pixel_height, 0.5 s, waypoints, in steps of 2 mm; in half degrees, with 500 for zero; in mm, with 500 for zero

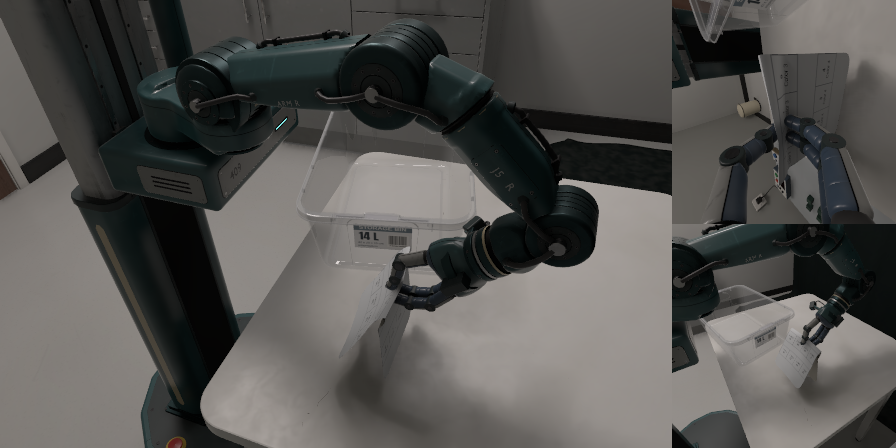R 51 489 461, -70 66 28, 61 75 -25, 1, tips 0 -8 122, 10 7 123, -10 8 123. Camera 1366, -4 63 78, 100 7 0

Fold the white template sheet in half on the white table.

R419310421497499493499i500500500m500500500
